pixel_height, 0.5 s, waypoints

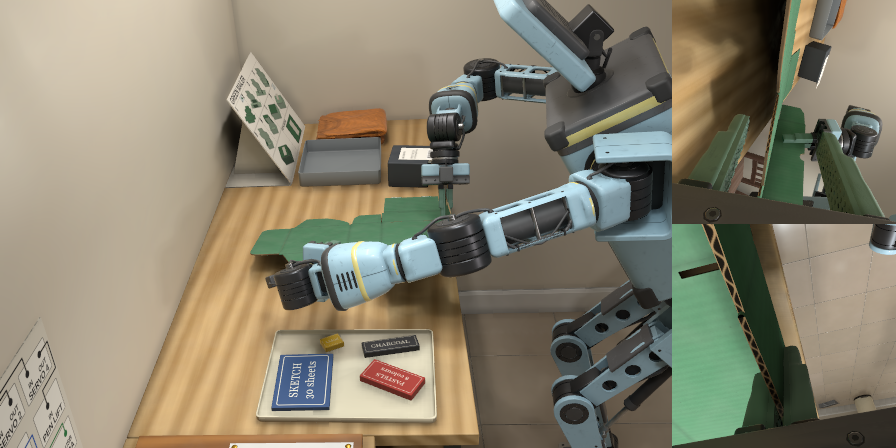R 202 900 1582, -4 87 -50, 100 1 -6, 3. L -61 858 1350, 32 30 90, 7 -95 30, 55. Base. Camera 970, -3 50 87, 100 7 0

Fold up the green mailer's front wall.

R446213073496500499497 L343249089502496494500 B500500500
